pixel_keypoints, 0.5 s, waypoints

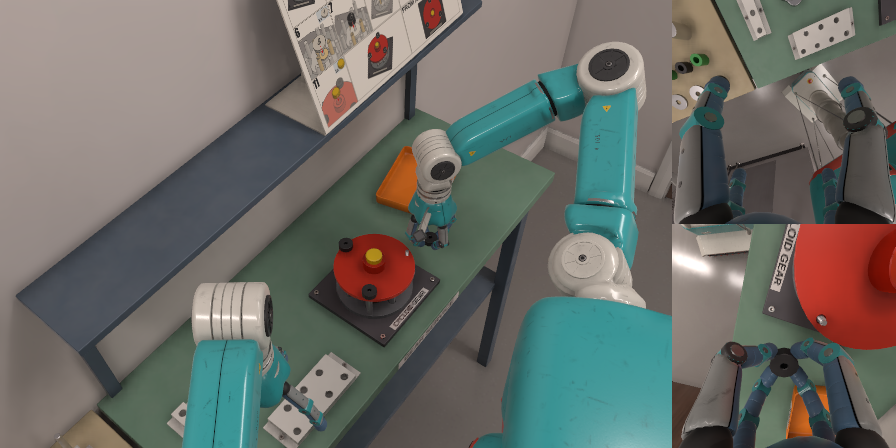R 179 26 1281, 6 65 76, -42 -68 61, 21, tips 0 -18 122, 18 0 122, 0 17 122, -17 0 123. L -90 228 831, 5 64 77, 27 -75 61, 126, tips 0 73 123, 73 0 123, 0 -73 123, -73 0 123. Camera 1100, -5 -64 -77

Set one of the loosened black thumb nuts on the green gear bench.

R605468531598535534604522525t500514493i478500487m502480488r520499489 L412704500
